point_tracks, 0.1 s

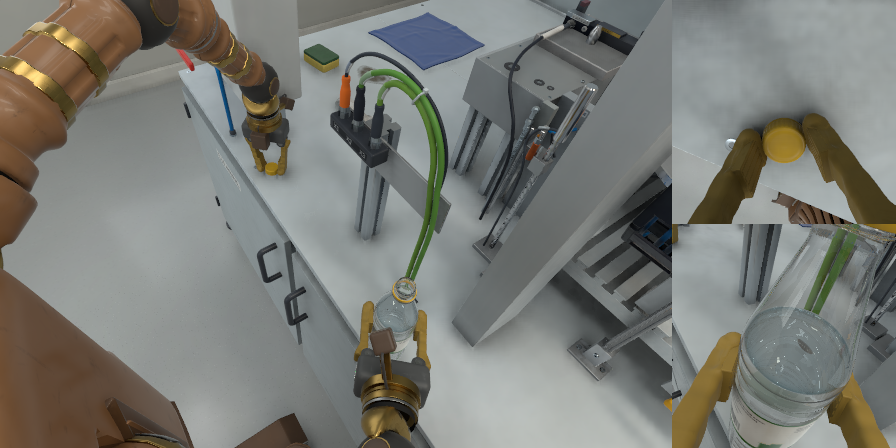R 84 138 559, 15 -52 84, 98 15 -9, 59. L -145 -132 865, -2 60 80, 97 19 -12, 30. Camera 630, 3 -60 -80
0: (389.7, 391.8, 0.458)
1: (365.5, 313.3, 0.562)
2: (420.0, 322.8, 0.555)
10: (263.9, 120.9, 0.769)
11: (281.3, 166.3, 0.862)
12: (260.0, 162.4, 0.867)

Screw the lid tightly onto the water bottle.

0: (389.7, 391.6, 0.458)
1: (368.9, 313.7, 0.562)
2: (416.6, 322.0, 0.556)
10: (264.2, 121.0, 0.768)
11: (275.2, 165.2, 0.863)
12: (266.6, 163.7, 0.866)
